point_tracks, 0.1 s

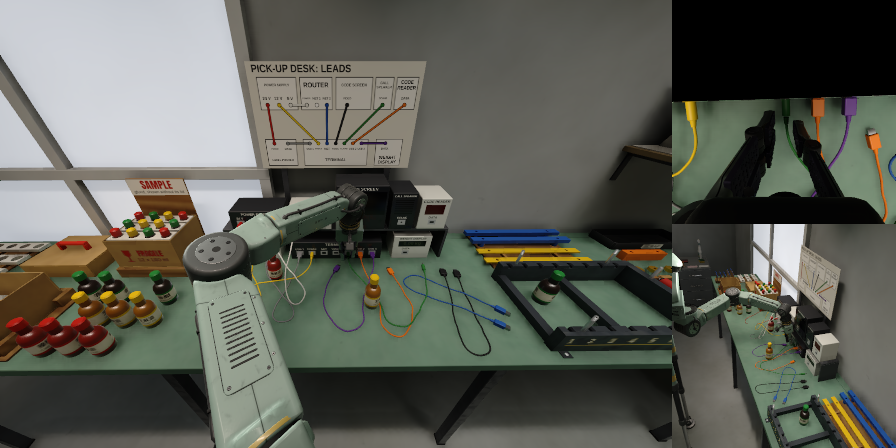R 42 102 792, 0 69 72, 100 1 -2, 23. Base. Head 0 33. Camera 580, 0 -84 -54
0: (348.2, 229.1, 0.706)
1: (340.8, 251.8, 0.793)
2: (352.9, 252.0, 0.792)
base: (0.000, 0.000, 0.000)
head: (0.001, 0.575)

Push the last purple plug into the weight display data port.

0: (338.5, 229.8, 0.686)
1: (333.2, 252.4, 0.776)
2: (346.8, 254.5, 0.766)
